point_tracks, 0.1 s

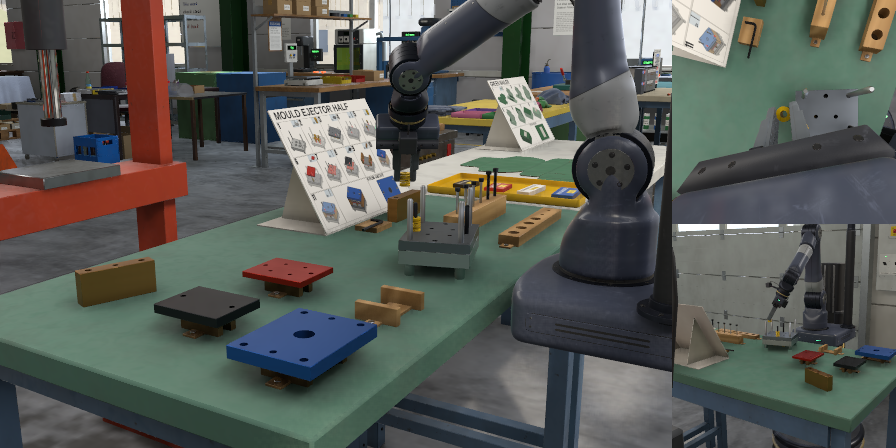R 130 -94 1394, 2 74 67, 100 0 -4, 18. Base. Camera 1252, -1 -97 -23
0: (406.6, 119.3, 1.314)
1: (393.7, 172.8, 1.395)
2: (414.2, 172.8, 1.393)
base: (0.000, 0.000, 0.000)

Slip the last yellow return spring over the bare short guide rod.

0: (430.8, 116.8, 1.285)
1: (422.1, 171.4, 1.367)
2: (439.6, 171.5, 1.363)
